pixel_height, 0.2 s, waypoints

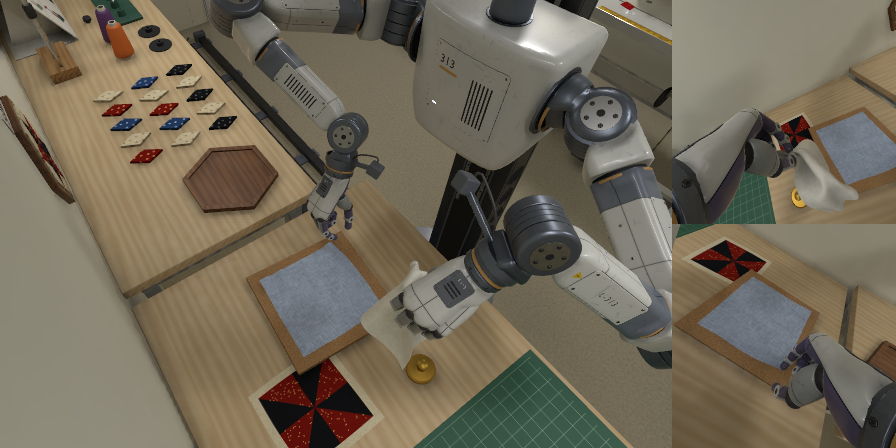R 11 806 564, 30 95 -8, -78 20 -60, 12, tips 15 27 124, 15 66 125, 7 44 75, -10 40 66, -21 39 59. L 107 604 289, -17 95 24, 82 0 57, 0, tips 17 -31 126, 21 -49 120, 6 -44 74, -10 -40 66, -21 -39 60. Base. Camera 859, 0 81 58, 100 0 0

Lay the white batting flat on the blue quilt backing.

R335224080500500500501t500500500i500501501m500499500r500500500l500500500 L407304255t501494499i499505497m500500500r500500500l500499500 B500500500
